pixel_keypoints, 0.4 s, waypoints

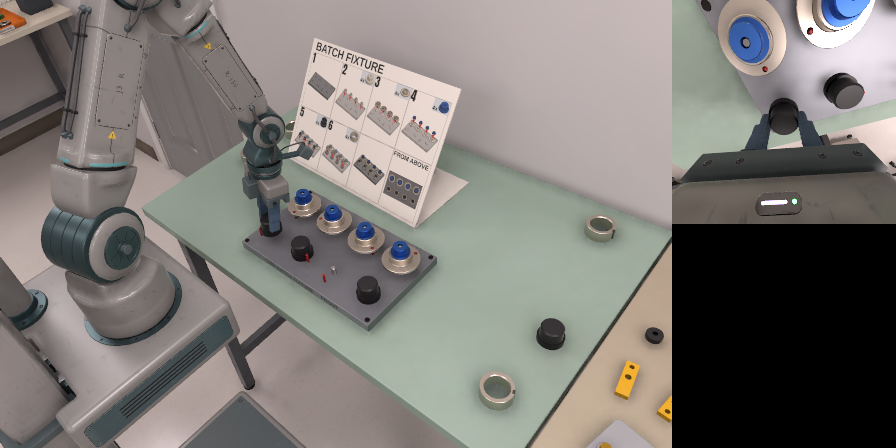R -140 -9 1184, -1 78 63, 52 54 -66, 38. Base. Camera 850, -12 -72 -68

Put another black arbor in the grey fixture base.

R431432511430492507440510513 B500500500
